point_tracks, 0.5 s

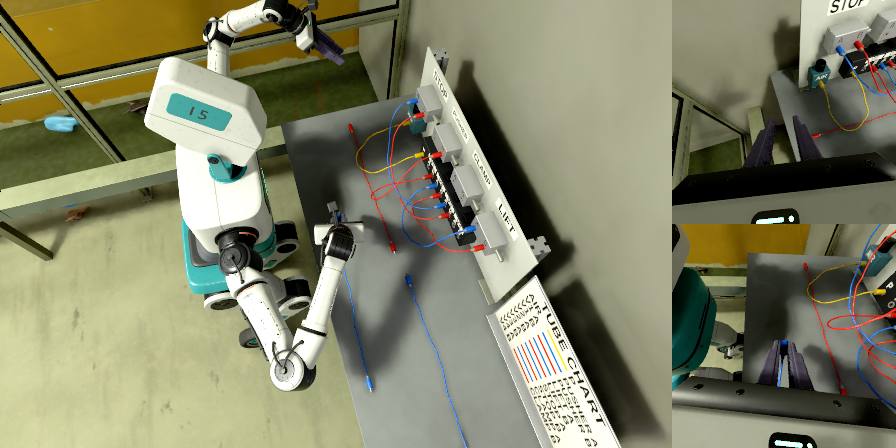R 9 -15 1292, 0 -27 96, 100 -5 -1, 14. L 10 -532 1390, 69 27 67, 9 89 -44, 33. Base. Camera 2109, -3 -44 -90
0: (338.5, 229.5, 1.177)
1: (332.5, 218.3, 1.292)
2: (344.0, 217.7, 1.292)
10: (310.8, 33.6, 1.309)
11: (339.1, 60.8, 1.378)
12: (337.5, 48.7, 1.402)
base: (0.000, 0.000, 0.000)

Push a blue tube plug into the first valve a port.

0: (339.4, 225.2, 1.167)
1: (337.2, 213.8, 1.283)
2: (344.1, 213.8, 1.282)
10: (310.7, 33.6, 1.309)
11: (339.1, 60.9, 1.378)
12: (337.5, 48.7, 1.401)
